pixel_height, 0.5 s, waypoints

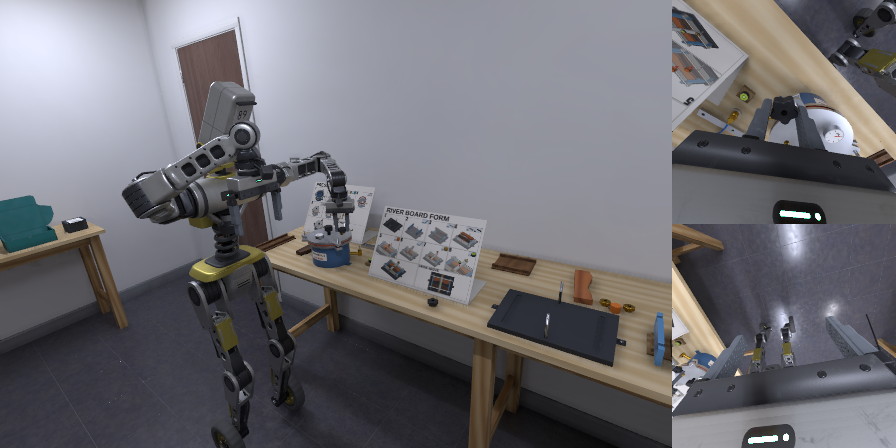R -210 262 811, 0 100 0, -64 0 -77, 110. L -16 497 1366, 1 100 0, -97 1 23, 34. Base. Camera 699, -3 33 94, 100 9 0

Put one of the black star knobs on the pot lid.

R259222437 L336225205500499501490 B500500500
